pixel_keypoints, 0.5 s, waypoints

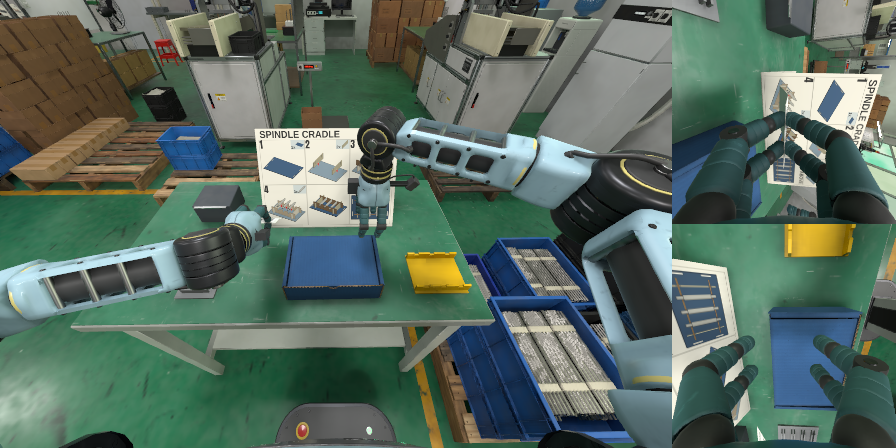R 77 -9 543, 0 65 76, 2 76 -65, 60, tips 18 -38 131, 19 38 131, -19 38 131, -19 -38 131. L -177 -3 518, -2 -21 98, -1 -98 -22, 0, tips 18 7 129, 19 -4 130, -19 -5 130, -19 6 130. Base. Head 0 47. Camera 553, 0 -68 -73

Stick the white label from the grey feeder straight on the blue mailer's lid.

R537434500529474504533514495t500500500i500500500m500501500r500500500 L473545443478510456479523456t500488494i500519489m500519489r500479488 B500500500
